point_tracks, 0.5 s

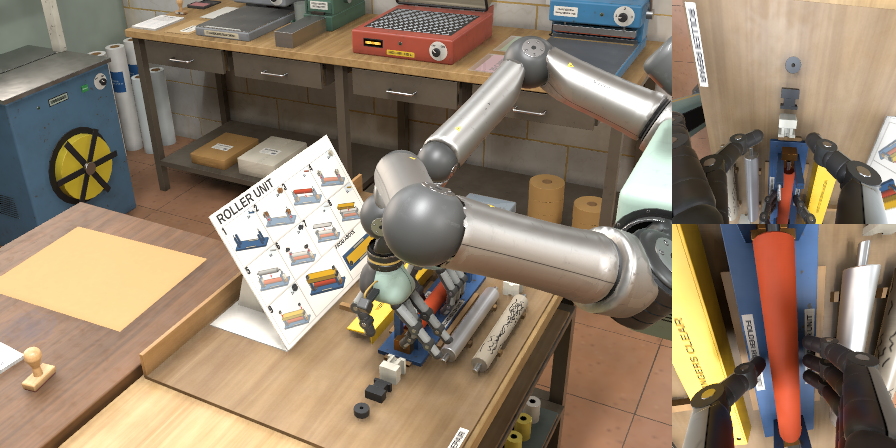R 199 151 1586, 14 89 44, 85 12 -51, 42, tips 0 -31 145, 23 29 146, 0 29 146, -23 29 147. L 89 190 1357, 5 87 49, -86 -21 47, 48, tips 0 34 145, 23 -103 129, 0 -31 147, -23 -101 130. Base. Camera 1825, -5 -87 -49
0: (428.5, 246.0, 1.534)
1: (420.0, 295.5, 1.602)
2: (448.1, 300.6, 1.571)
3: (0.000, -0.031, 0.145)
4: (0.023, 0.029, 0.146)
5: (0.000, 0.029, 0.146)
6: (-0.023, 0.029, 0.147)
10: (385.0, 275.0, 1.298)
11: (369.2, 327.8, 1.373)
12: (404.3, 338.8, 1.341)
13: (0.000, 0.034, 0.145)
14: (0.023, -0.103, 0.129)
15: (0.000, -0.031, 0.147)
16: (-0.023, -0.101, 0.130)
base: (0.000, 0.000, 0.000)

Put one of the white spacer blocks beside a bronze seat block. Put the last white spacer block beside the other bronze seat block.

0: (429.9, 211.9, 1.498)
1: (421.1, 264.1, 1.567)
2: (450.0, 268.6, 1.535)
3: (0.000, -0.030, 0.145)
4: (0.023, 0.030, 0.146)
5: (0.000, 0.030, 0.146)
10: (384.8, 275.0, 1.298)
11: (369.1, 327.8, 1.373)
12: (404.0, 338.8, 1.341)
15: (0.000, -0.032, 0.147)
16: (-0.023, -0.103, 0.129)
